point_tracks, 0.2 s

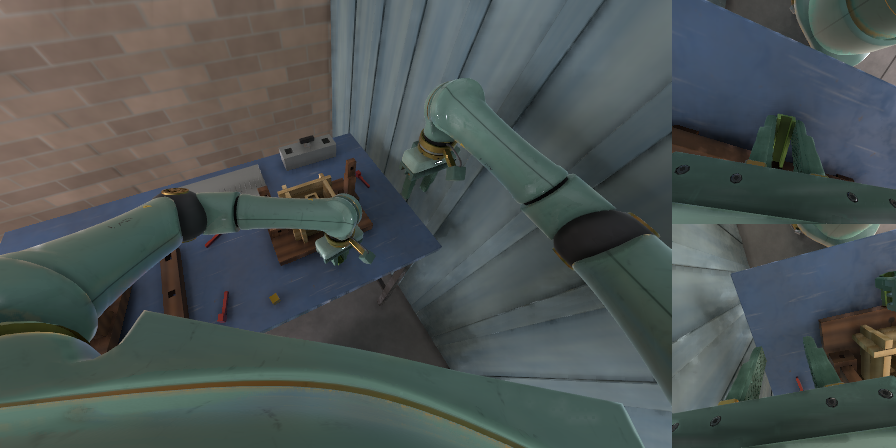R 197 -86 555, 0 55 84, -91 35 -23, 45. L 9 96 632, 0 55 83, -84 46 -30, 19. Base. Camera 614, 0 -55 -84
0: (432.2, 148.5, 0.455)
1: (425.2, 184.4, 0.563)
2: (403.6, 192.6, 0.548)
10: (338.6, 235.8, 0.532)
11: (332.2, 260.7, 0.626)
12: (343.8, 253.7, 0.638)
base: (0.000, 0.000, 0.000)

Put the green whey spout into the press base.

0: (432.2, 148.5, 0.455)
1: (425.1, 184.5, 0.563)
2: (403.6, 192.6, 0.548)
10: (338.3, 235.0, 0.533)
11: (333.4, 259.1, 0.629)
12: (342.0, 253.9, 0.638)
